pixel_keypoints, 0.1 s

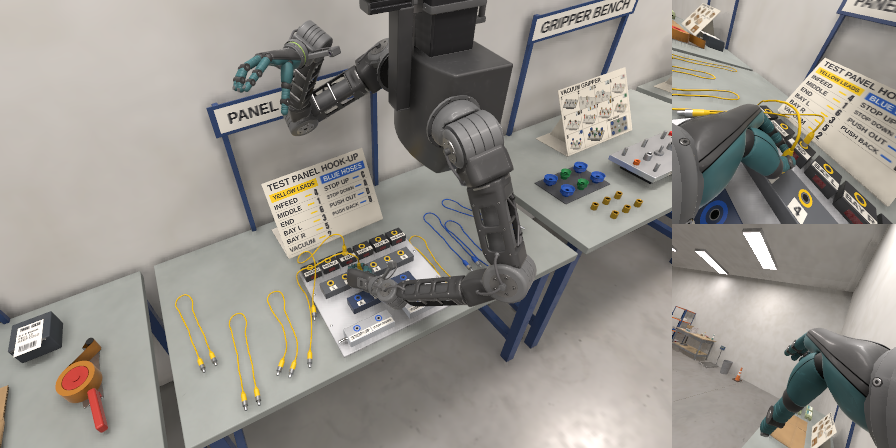R -152 -272 863, -24 97 -6, -59 -19 -78, 96, tips 15 -12 123, 21 106 124, 4 106 125, -13 107 122. L 80 145 1364, 9 -24 97, 100 2 -8, 0, tips 19 -37 123, 16 -59 125, 6 -44 65, -10 -42 57. Base. Camera 1109, -9 -73 -68

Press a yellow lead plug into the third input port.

R443234500 L522585503526566503520566503t500468484i506533483m500499498r500499499 B500500500
